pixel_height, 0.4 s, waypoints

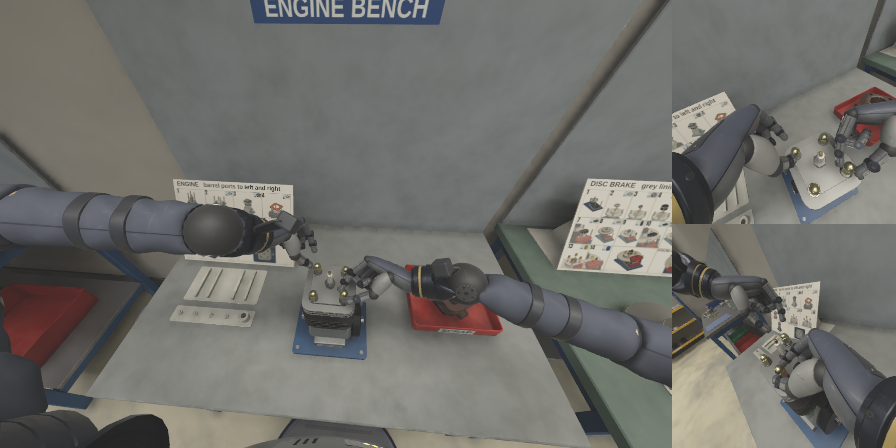R 22 436 224, -80 47 -36, -43 -4 90, 5, tips 16 32 124, 15 60 126, 6 44 68, -10 42 60, -21 41 55. L -55 398 293, 40 91 -8, -19 0 -98, 13, tips 15 -27 125, 15 -67 126, 7 -43 74, -10 -40 66, -22 -39 60. Base. Head 5 46. Camera 710, 0 72 70, 100 0 0

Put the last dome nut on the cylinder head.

R345293268501501500495t501505499i501495499m500500500r499500500l500500500 L310254312500500500499t500500500i500501500m500500500r500500500l500500500 B500500500
